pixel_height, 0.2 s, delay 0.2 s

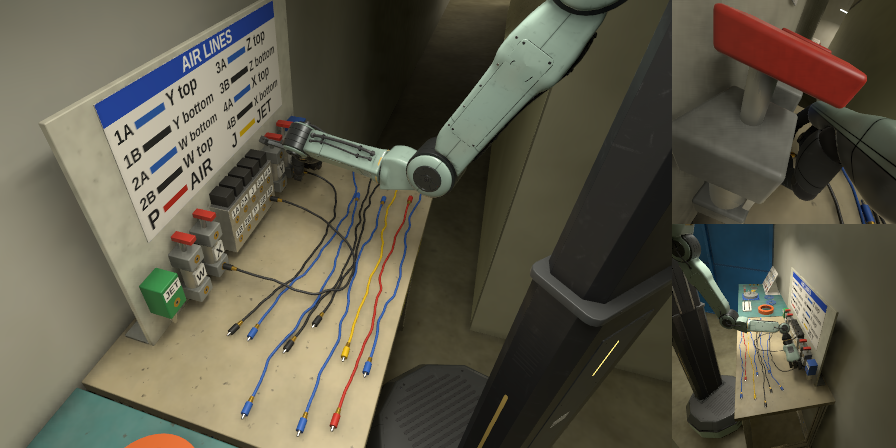R -104 726 1063, -19 97 16, 36 -9 93, 0, tips 19 46 128, 28 70 130, 8 55 74, -14 53 66. Base. Camera 762, 0 66 76, 100 0 0

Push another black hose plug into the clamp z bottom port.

R299173037500500500501t506515493i499485491m500500501r500500501 B500500500
